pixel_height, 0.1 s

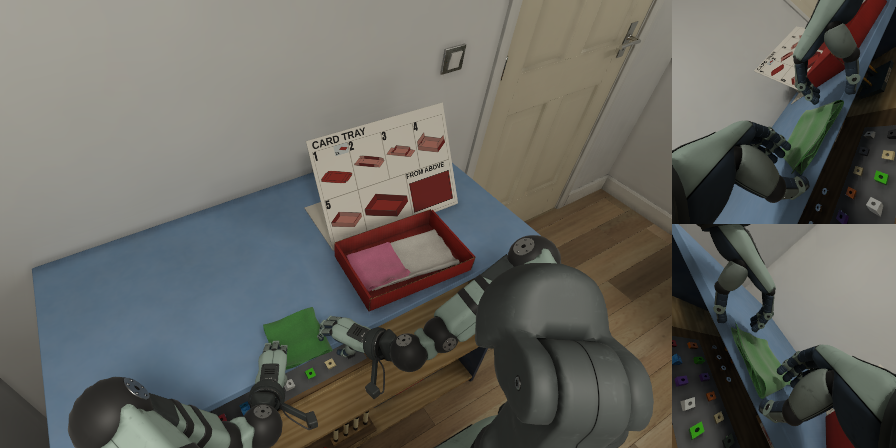R -8 885 508, -39 88 25, -74 -47 49, 38, tips 13 14 104, 18 65 105, 3 65 105, -11 65 102. L -115 887 457, -1 89 46, 1 46 -89, 39, tips 13 -14 104, 18 -65 105, 3 -65 105, -10 -65 102. Base. Camera 911, 0 71 71, 100 0 0

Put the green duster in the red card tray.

R331344022500500500501t500500500i500500500 L281366022500500500501t500500500i500500500m500500500r500500500 B500500500
